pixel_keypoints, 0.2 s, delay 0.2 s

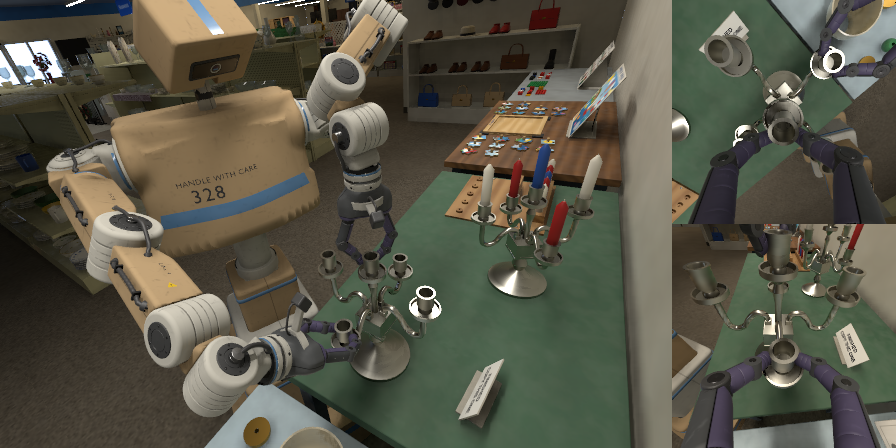R 11 191 561, 61 6 79, 75 27 -60, 24, tips 0 -21 146, 0 19 146. L 61 59 600, 12 84 54, -97 22 -12, 16, tips 0 17 145, 0 -16 145. Base. Camera 637, -12 -84 -53

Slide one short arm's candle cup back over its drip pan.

R456688500499657493512669508t500509497i500488497 L527462497521551496543544497t500502501i500498500
